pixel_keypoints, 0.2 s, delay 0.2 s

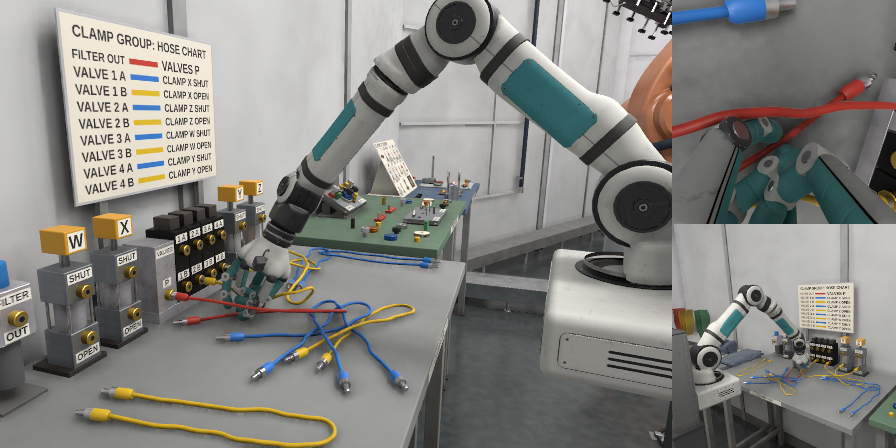R -184 165 983, -46 88 8, -50 -33 80, 16, tips 0 -16 147, -20 7 93, 16 21 146, -2 4 144, 12 4 124. Base. Camera 393, 1 -98 -22

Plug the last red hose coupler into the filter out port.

R433545500408632503403621498t500528483i500500501m500500500r499499500l500500500 B500500500
